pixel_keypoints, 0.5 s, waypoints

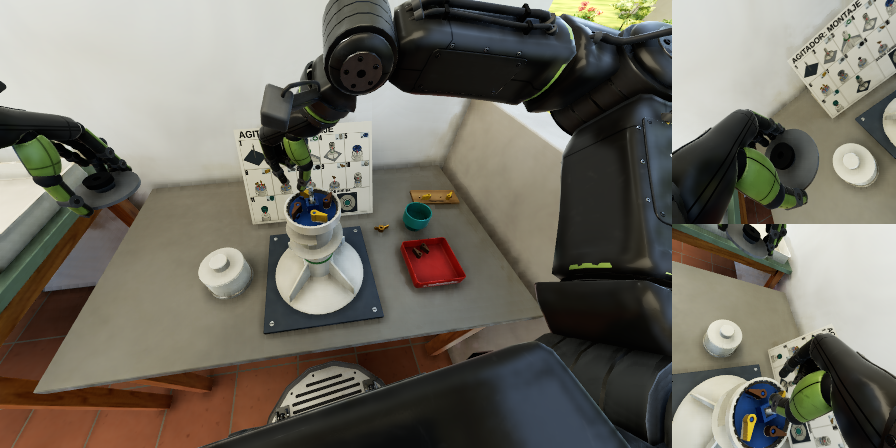R -77 -75 386, 0 64 77, -85 -40 33, 13, tips 15 27 124, 15 66 126, 7 43 74, -10 40 66, -21 39 59. L -353 -55 336, 1 64 77, 8 76 -64, 80, tips 15 -3 125, 21 -99 126, 4 -97 126, -12 -94 121, -28 -95 107. Camera 581, 0 -64 -77

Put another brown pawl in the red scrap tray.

R447387629465475603453469593t500500500i500500500m500500499r500500500l500500500 L177317498247474514281418486t501478499i499509502m501511500r500500500l500499500
